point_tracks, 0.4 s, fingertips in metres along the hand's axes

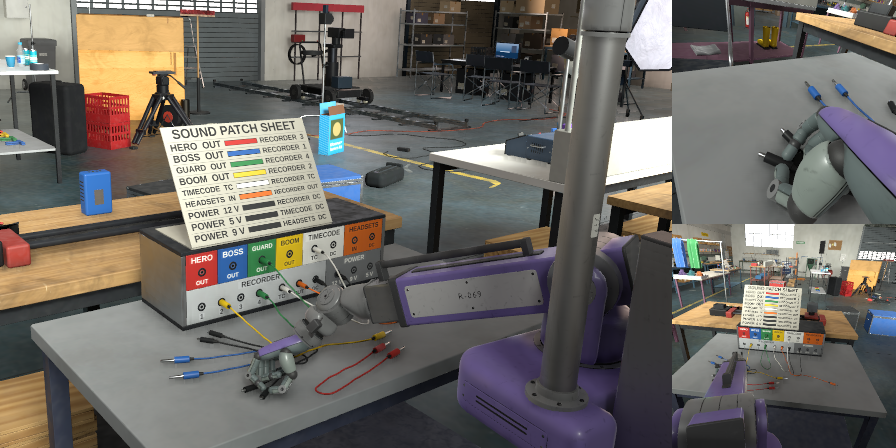R -141 346 1487, -15 97 -19, -96 -10 26, 0, tips 18 36 105, 19 56 103, 7 32 73, -8 29 67, -17 31 59. Base. Camera 751, 4 -96 -28
0: (275.4, 334.9, 1.509)
1: (269.9, 395.2, 1.485)
2: (260.6, 393.6, 1.490)
3 thumb: (0.018, 0.036, 0.105)
4 index: (0.019, 0.056, 0.103)
5 middle: (0.007, 0.032, 0.073)
6 ring: (-0.008, 0.029, 0.067)
7 little: (-0.017, 0.031, 0.059)
base: (0.000, 0.000, 0.000)

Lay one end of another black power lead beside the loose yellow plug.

0: (273.6, 338.0, 1.497)
1: (268.1, 398.9, 1.472)
2: (258.7, 397.2, 1.477)
3 thumb: (0.018, 0.039, 0.102)
4 index: (0.020, 0.052, 0.101)
6 ring: (-0.008, 0.029, 0.064)
7 little: (-0.016, 0.030, 0.060)
